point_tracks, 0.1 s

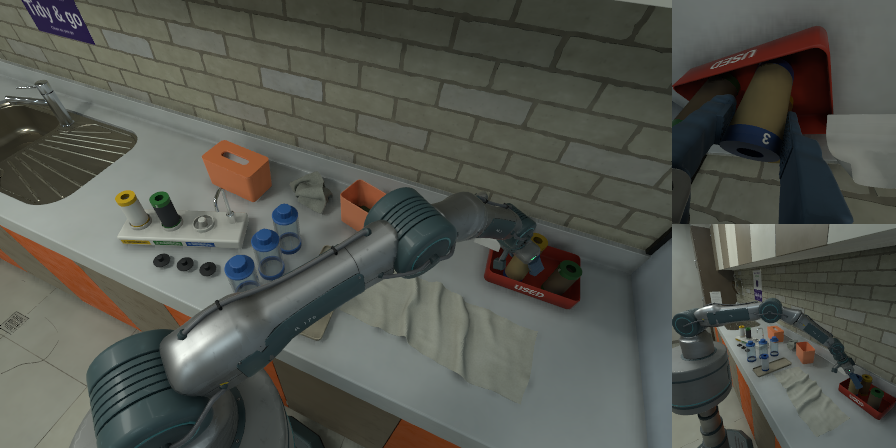R 504 81 994, 47 31 82, -52 -65 55, 56. Base. Camera 901, 1 -65 -76
0: (513.3, 240.1, 0.895)
1: (527.0, 261.6, 0.973)
2: (505.2, 242.6, 1.014)
base: (0.000, 0.000, 0.000)

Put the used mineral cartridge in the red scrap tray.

0: (511.6, 242.0, 0.900)
1: (524.1, 261.9, 0.981)
2: (505.1, 245.4, 1.017)
